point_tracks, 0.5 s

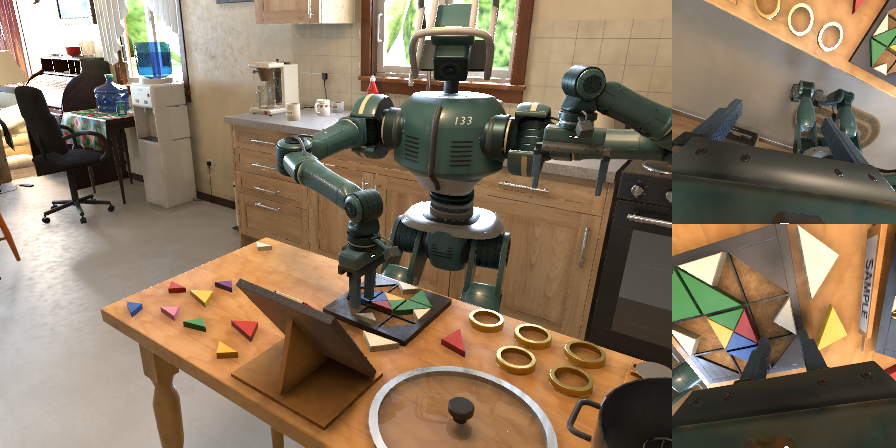R 56 158 1075, 0 93 36, -61 29 -74, 40. L 479 -80 1049, 1 93 36, -89 -16 43, 110. Base. Camera 590, -1 -93 -36
0: (362.2, 245.7, 1.031)
1: (369.2, 291.9, 1.096)
2: (353.2, 302.9, 1.053)
10: (574.6, 127.0, 1.006)
11: (532.2, 180.8, 1.077)
12: (599.9, 188.9, 1.021)
base: (0.000, 0.000, 0.000)

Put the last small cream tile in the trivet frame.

0: (334.4, 230.0, 1.107)
1: (342.6, 273.9, 1.172)
2: (326.9, 283.7, 1.128)
10: (574.5, 127.0, 1.006)
11: (532.1, 180.8, 1.078)
12: (599.8, 188.8, 1.021)
